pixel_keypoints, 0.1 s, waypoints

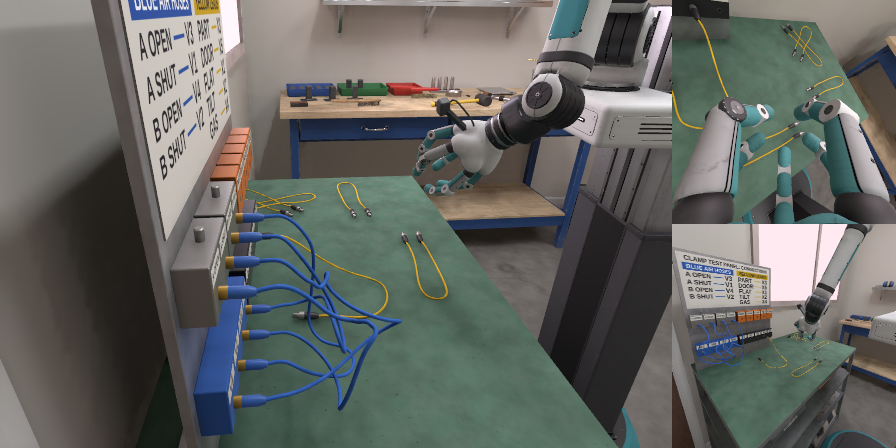R 186 -101 847, -57 34 75, 81 5 59, 50, tips 0 -33 146, 31 -10 147, 19 27 146, -19 27 146, -31 -10 147. Base. Camera 520, 1 -90 -45

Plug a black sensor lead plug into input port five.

R635364530578404542608412532t500500500i500500500m500500500r500500500l500500500 B500500500
